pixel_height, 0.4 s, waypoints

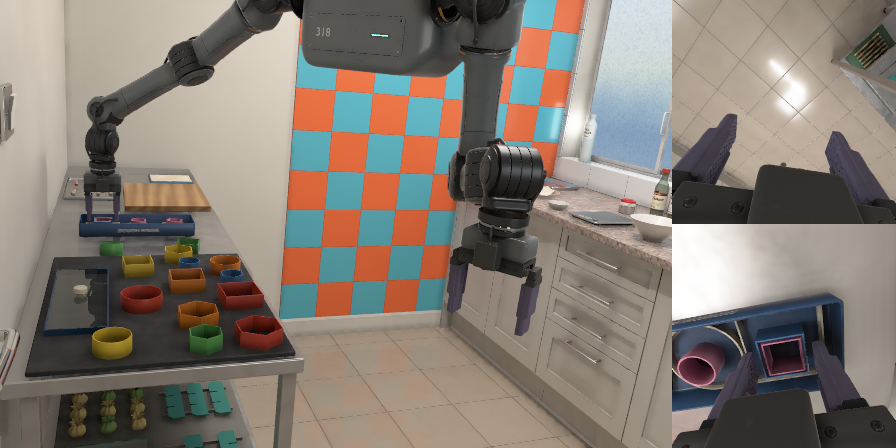R -603 476 1649, -1 100 1, -94 0 -33, 58. L 250 334 826, 0 100 0, -79 0 61, 94. Base. Camera 524, 2 26 97, 100 -9 0

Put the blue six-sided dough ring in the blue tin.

R110207078499500500500 L487312190 B500500500
